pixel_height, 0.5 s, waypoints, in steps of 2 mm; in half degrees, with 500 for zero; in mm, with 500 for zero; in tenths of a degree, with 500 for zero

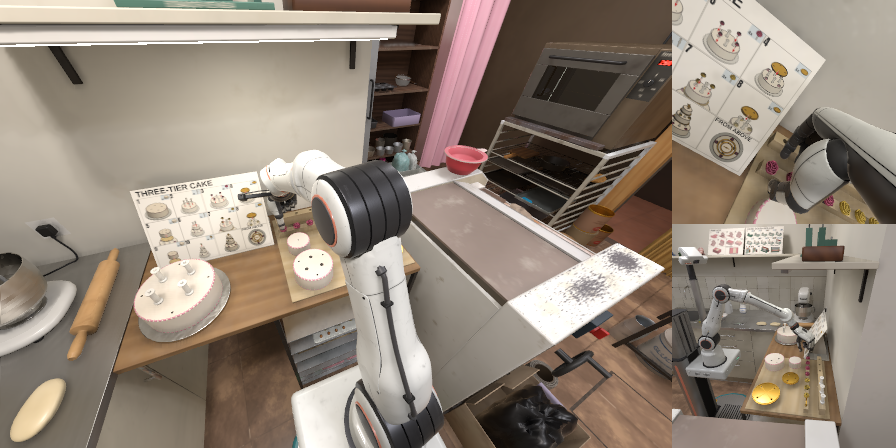R -218 577 671, 0 100 -2, -29 2 96, 24, tips 21 35 176, 22 98 178, 9 62 106, -14 57 94, -30 55 85. Base. Camera 1599, 0 66 75, 100 0 0

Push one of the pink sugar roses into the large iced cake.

R281219502502503500501t500500500i500500500m500500500r500500499l500500500 B500500500
